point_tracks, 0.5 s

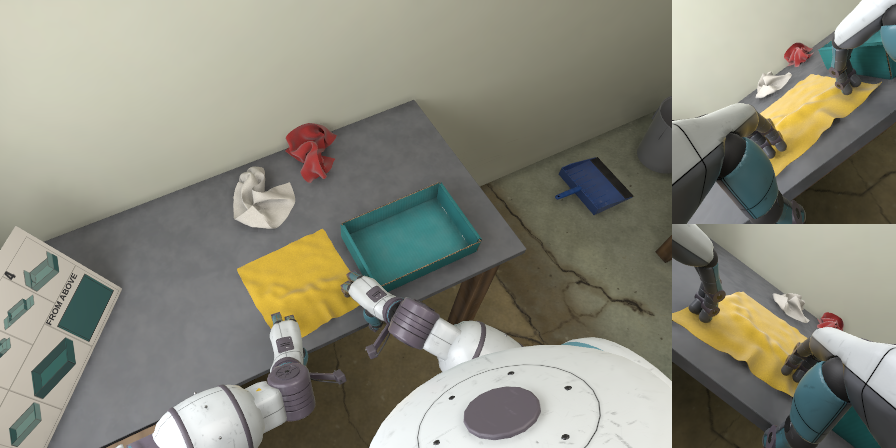R 63 206 1340, -6 38 92, -55 -79 29, 80, tips 21 8 153, 30 108 155, 6 108 154. L -102 293 1291, -1 37 93, 30 89 -35, 80, tips 21 -8 153, 30 -108 155, 6 -108 154. Base. Camera 2007, -4 -52 -85
0: (366.5, 293.8, 1.230)
1: (372.3, 323.9, 1.326)
2: (349.4, 290.0, 1.355)
3: (0.021, 0.008, 0.153)
4: (0.030, 0.108, 0.155)
5: (0.006, 0.108, 0.154)
10: (288.3, 338.1, 1.180)
11: (297.6, 367.5, 1.274)
12: (286.0, 326.7, 1.309)
13: (0.021, -0.008, 0.153)
14: (0.030, -0.108, 0.155)
15: (0.006, -0.108, 0.154)
base: (0.000, 0.000, 0.000)

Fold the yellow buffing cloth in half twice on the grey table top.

0: (366.8, 294.7, 1.231)
1: (372.9, 325.2, 1.326)
2: (349.9, 291.2, 1.356)
3: (0.021, 0.007, 0.153)
5: (0.006, 0.107, 0.154)
10: (288.8, 338.8, 1.183)
11: (297.6, 368.4, 1.277)
12: (286.0, 327.5, 1.312)
15: (0.006, -0.108, 0.155)
